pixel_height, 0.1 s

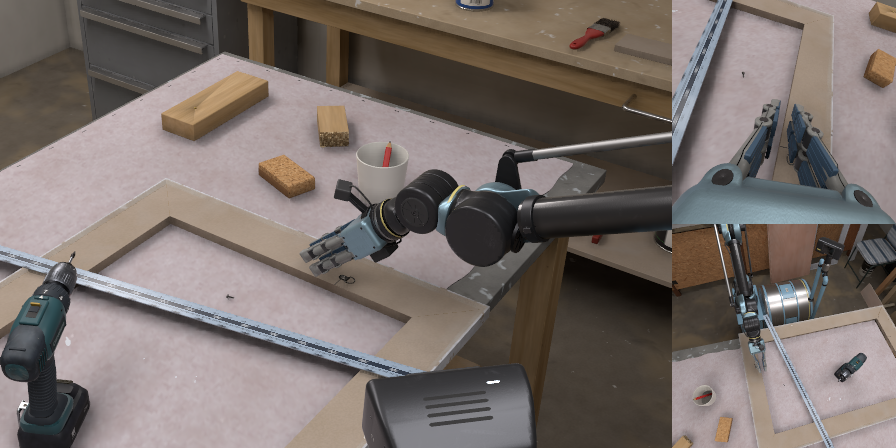R -11 971 1363, -63 68 39, 53 0 85, 19. Camera 1044, 1 55 83, 100 -1 0

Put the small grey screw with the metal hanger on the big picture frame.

R288257074501488501500
